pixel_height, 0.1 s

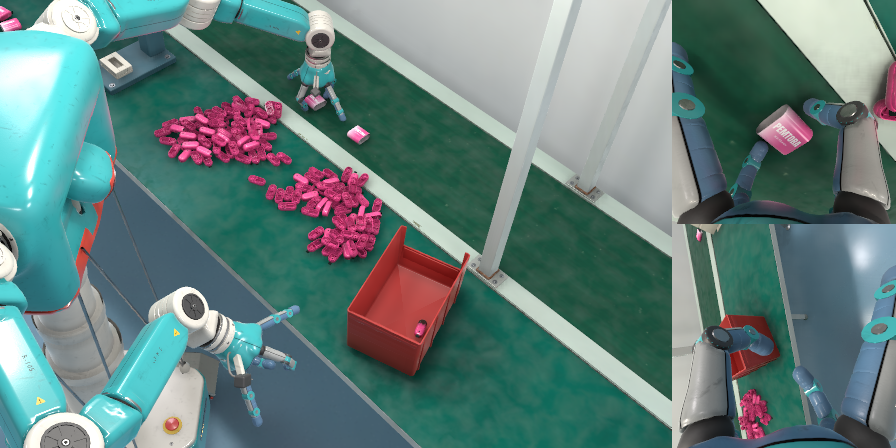R -49 1189 671, 71 70 -1, -64 66 40, 30, tips 0 -22 111, 96 0 108, 0 22 111, -96 0 108. L -5 1362 1512, -2 100 2, -73 0 -68, 54, tips 0 34 123, 96 0 109, 0 -34 123, -95 0 109. Camera 1376, 3 77 63, 100 -3 0

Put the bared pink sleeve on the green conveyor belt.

R281366187500500500501t500498500i500500500m500502500r501500500 L315099016t500500500i500500500m500500500r499500499
